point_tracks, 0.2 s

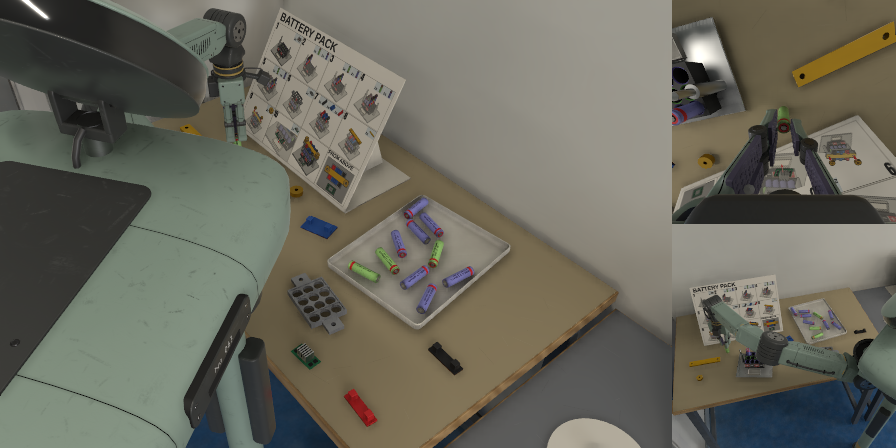R -225 -209 1512, 0 75 66, -20 -65 73, 16. Base. Camera 925, 0 -75 -67
0: (229.3, 82.5, 1.432)
1: (235.4, 134.4, 1.498)
2: (233.9, 125.5, 1.525)
base: (0.000, 0.000, 0.000)

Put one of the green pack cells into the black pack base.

0: (228.8, 78.6, 1.425)
1: (234.6, 128.9, 1.497)
2: (233.7, 124.0, 1.512)
